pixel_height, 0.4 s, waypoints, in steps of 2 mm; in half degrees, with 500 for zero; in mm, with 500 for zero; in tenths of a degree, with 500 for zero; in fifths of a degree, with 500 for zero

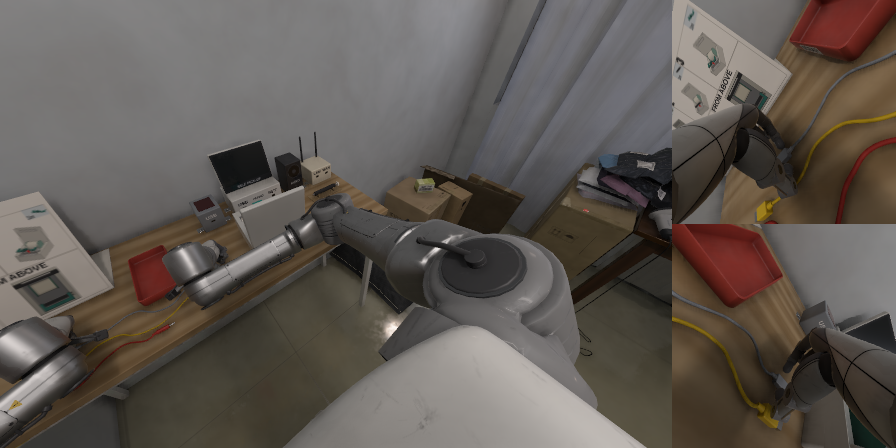R -343 600 425, 27 93 26, -65 -2 76, 14, tips 16 29 123, 18 72 124, 7 47 80, -11 43 71. L -635 607 181, -30 93 -22, 63 3 -77, 14, tips 16 -29 122, 18 -72 123, 7 -47 80, -11 -44 71. Base. Head -42 44. Camera 1462, 0 70 72, 100 0 0

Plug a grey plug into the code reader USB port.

R223263431500500500499t500501500i500500500m500500500r500500500 L069352427500500500499t500499500i499500500m500500500r500500500 B500500500
